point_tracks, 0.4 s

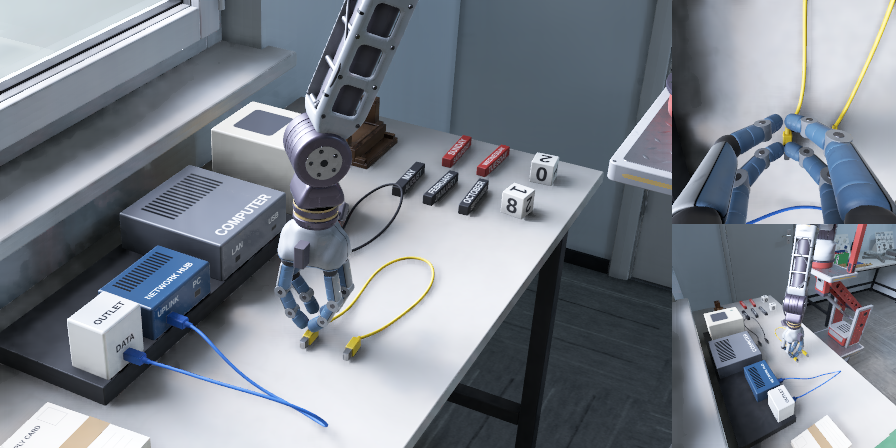R -30 122 1535, -3 86 51, 92 22 -33, 1, tips 18 -8 147, 18 9 147, -18 7 147, -18 -7 146. Base. Camera 1661, 2 -86 -51
0: (314.4, 237.3, 1.474)
1: (306.1, 310.1, 1.539)
2: (320.0, 313.8, 1.532)
3: (0.018, -0.008, 0.147)
4: (0.018, 0.009, 0.147)
5: (-0.018, 0.007, 0.147)
6: (-0.018, -0.007, 0.146)
base: (0.000, 0.000, 0.000)

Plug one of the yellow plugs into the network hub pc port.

0: (311.7, 236.8, 1.475)
1: (303.9, 309.7, 1.539)
2: (317.2, 313.3, 1.533)
3: (0.018, 0.016, 0.133)
4: (0.018, -0.026, 0.125)
5: (-0.018, -0.027, 0.124)
6: (-0.018, 0.026, 0.125)
